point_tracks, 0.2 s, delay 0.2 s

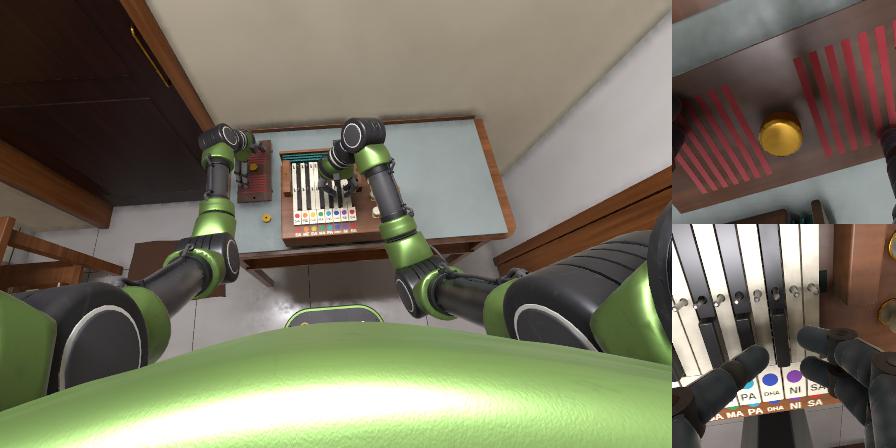R 11 -94 850, 10 41 91, 99 -11 -6, 19, tips 0 -19 145, 12 17 147, -12 18 147. L -279 -194 1003, 0 36 93, 35 -87 34, 126, tips 0 75 145, 12 -74 146, -12 -74 146. Base. Camera 917, 0 -36 -93
0: (334.7, 165.8, 0.741)
1: (332.1, 191.0, 0.851)
2: (345.5, 189.5, 0.849)
3: (0.000, -0.019, 0.145)
4: (0.012, 0.017, 0.147)
5: (-0.012, 0.018, 0.147)
10: (242.0, 143.7, 0.891)
11: (261.8, 148.4, 1.028)
12: (242.5, 183.3, 0.978)
13: (0.000, 0.075, 0.145)
14: (0.012, -0.074, 0.146)
15: (-0.012, -0.074, 0.146)
base: (0.000, 0.000, 0.000)

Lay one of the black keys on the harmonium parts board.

0: (334.7, 165.8, 0.741)
1: (332.0, 191.0, 0.851)
2: (345.6, 189.5, 0.849)
3: (0.000, -0.019, 0.146)
4: (0.012, 0.018, 0.147)
5: (-0.012, 0.017, 0.147)
10: (237.5, 136.4, 0.851)
11: (259.7, 142.8, 0.987)
12: (237.4, 178.0, 0.939)
